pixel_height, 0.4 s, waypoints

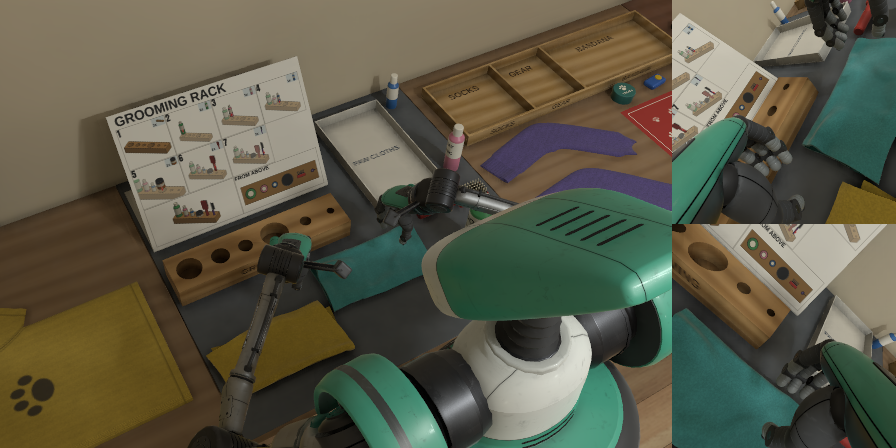R 152 1183 958, 4 100 -4, -58 5 82, 41, tips 15 19 124, 21 74 125, 4 75 125, -13 75 122, -28 77 109. L -38 1179 842, 0 100 7, -11 7 -99, 35, tips 15 -22 124, 21 -72 125, 4 -73 125, -13 -73 122, -28 -75 109. Base. Camera 1272, 2 77 63, 100 -3 0

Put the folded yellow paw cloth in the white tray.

R384241089502503502498t500502500i500500500m500499500r500499500l500500500 L282287104495536500497t500501500i500500500m501501500r500503500l500503500 B500499500
